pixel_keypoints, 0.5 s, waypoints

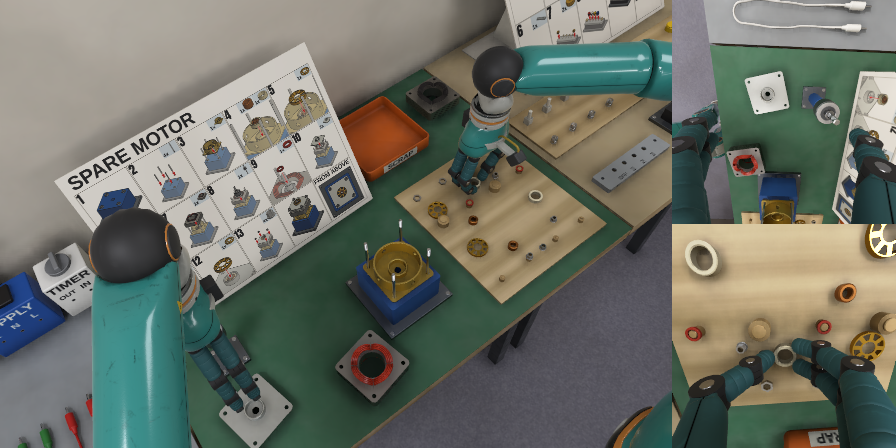R 249 -81 945, 8 58 81, -81 51 -28, 16, tips 0 -18 146, 12 16 147, -12 16 147. L -149 153 653, 11 56 82, -56 -65 52, 126, tips 0 75 146, 12 -74 147, -12 -74 146. Base. Camera 778, -11 -56 -82

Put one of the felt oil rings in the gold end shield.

R650341473644413474635421478t500502499i500498500m500498500 L346620500t500500500i500500500m500500500 B500500500
